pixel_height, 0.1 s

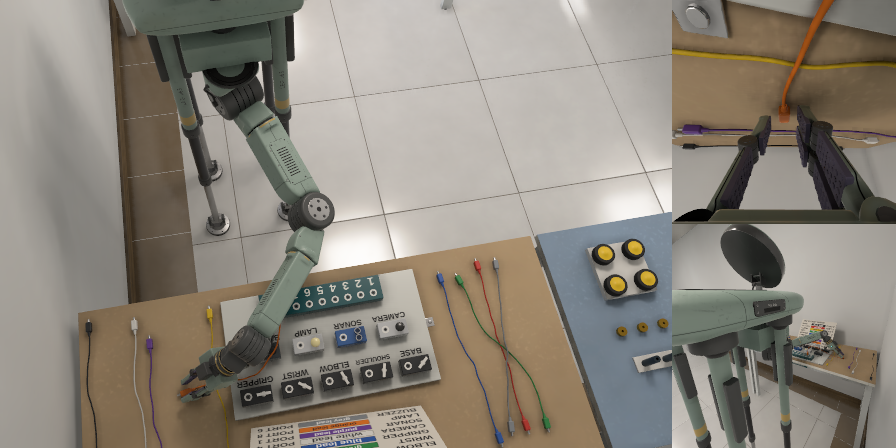R -268 1500 213, -63 73 -27, 37 -2 -93, 30. Base. Camera 1533, 5 92 40, 100 -6 0

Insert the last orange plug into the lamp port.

R190387027500500500500
